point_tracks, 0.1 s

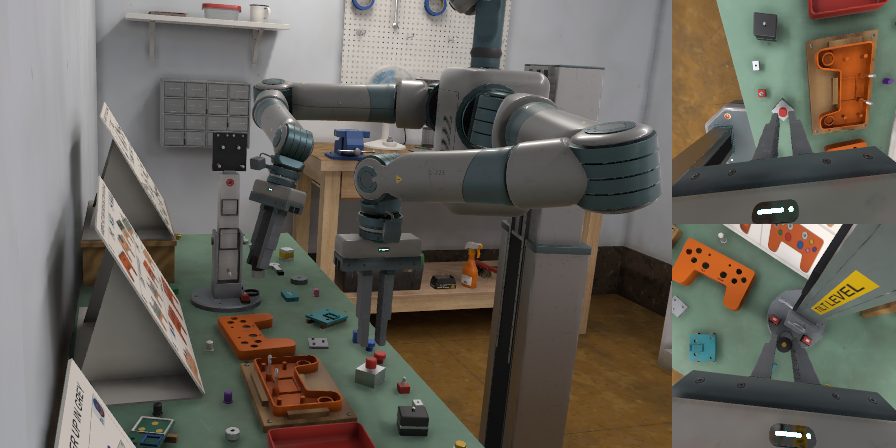R -163 78 1488, -29 96 1, -66 -20 73, 26. L 57 181 1131, -6 97 23, -96 1 -29, 18. Base. Camera 503, 6 -97 -22
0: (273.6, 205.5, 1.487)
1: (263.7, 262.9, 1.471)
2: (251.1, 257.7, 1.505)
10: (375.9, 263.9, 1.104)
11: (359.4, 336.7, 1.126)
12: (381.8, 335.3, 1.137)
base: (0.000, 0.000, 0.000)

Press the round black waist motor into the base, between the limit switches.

0: (268.5, 217.0, 1.486)
1: (252.8, 272.4, 1.482)
2: (248.3, 269.8, 1.498)
10: (376.1, 263.8, 1.104)
11: (359.5, 336.5, 1.126)
12: (381.9, 335.2, 1.137)
